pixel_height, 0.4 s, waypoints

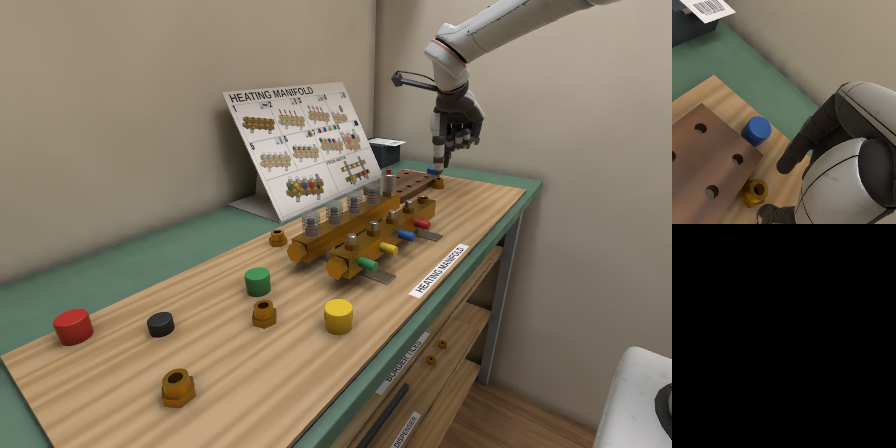R 269 243 923, -1 100 0, 49 0 87, 21, tips 21 37 177, 21 97 178, 9 62 105, -14 57 93, -31 56 85. Base. Camera 321, -1 41 91, 100 2 0

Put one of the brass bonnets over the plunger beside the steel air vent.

R440162076500521499499t500501500i500500500m500500500r500500500l501500499 B500500500
